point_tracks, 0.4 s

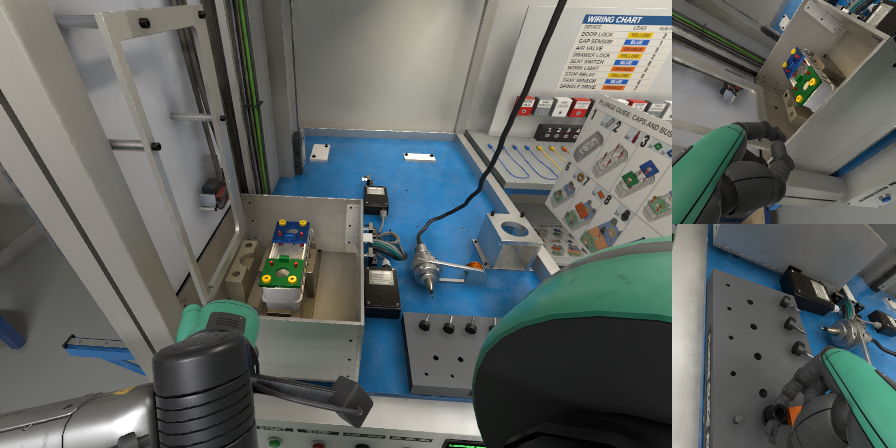R 383 261 620, -3 80 60, -78 -39 49, 6, tips 15 31 124, 16 60 126, 7 45 62, -10 43 56, -22 41 51. L -134 172 376, -37 70 61, 4 67 -74, 0, tips 33 -78 95, 29 -110 121, 5 -40 64, -10 -37 59, -22 -38 54. Base. Head -36 36. Camera 1437, 2 -80 -60
0: (554.8, 316.5, 0.548)
1: (535.1, 358.2, 0.613)
2: (520.8, 350.4, 0.626)
3: (0.015, 0.031, 0.124)
4: (0.016, 0.060, 0.126)
5: (0.007, 0.045, 0.062)
6: (-0.010, 0.043, 0.056)
7: (-0.022, 0.041, 0.051)
10: (242.7, 313.3, 0.303)
11: (222.3, 374.0, 0.369)
12: (226.0, 357.3, 0.384)
13: (0.033, -0.078, 0.095)
14: (0.029, -0.110, 0.121)
15: (0.005, -0.040, 0.064)
16: (-0.010, -0.037, 0.059)
17: (-0.022, -0.038, 0.054)
base: (0.000, 0.000, 0.000)
head: (-0.621, 0.620)

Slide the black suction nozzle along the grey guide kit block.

0: (555.5, 315.5, 0.547)
1: (536.1, 357.6, 0.611)
2: (521.0, 349.4, 0.625)
3: (0.015, 0.030, 0.124)
4: (0.016, 0.061, 0.126)
5: (0.007, 0.045, 0.063)
10: (242.7, 313.3, 0.303)
11: (222.2, 374.0, 0.369)
12: (226.0, 357.3, 0.384)
14: (0.029, -0.109, 0.121)
16: (-0.009, -0.038, 0.060)
